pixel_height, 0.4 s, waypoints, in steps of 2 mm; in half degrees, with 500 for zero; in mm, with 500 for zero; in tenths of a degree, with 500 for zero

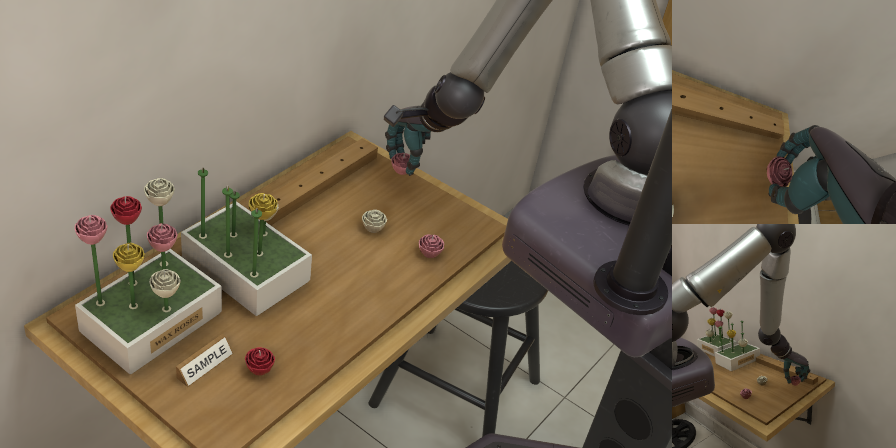R 196 1001 1370, 0 100 0, -40 0 91, 35, tips 15 21 124, 24 71 125, 6 71 125, -10 40 60, -21 39 54. Base. Camera 1848, 5 65 76, 100 -7 0

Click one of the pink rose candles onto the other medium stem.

R367149453500533500486t501515497i499492499m500494498r500501497l500501498
